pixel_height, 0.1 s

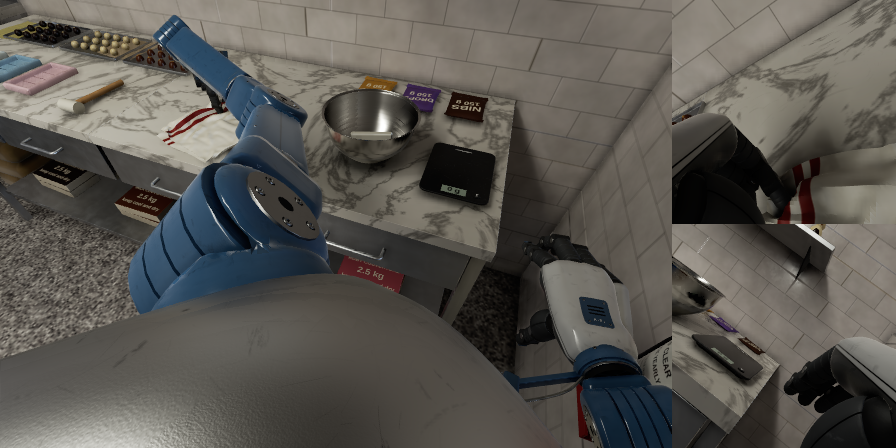R 343 534 322, 13 82 55, 18 -57 80, 136, tips 21 -15 175, 30 149 177, 6 149 178, -18 150 173, -40 147 146. L -378 571 1058, 0 100 0, -5 0 -100, 20, tips 22 -38 175, 22 -97 177, 9 -62 94, -14 -58 84, -30 -57 76. Camera 592, 0 74 67, 100 0 0

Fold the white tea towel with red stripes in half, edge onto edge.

R528291058t500500500i500500500m500500500r500500500l500500500 L220102027500500500502t499501500i500499500m500500503r500499502l500500503
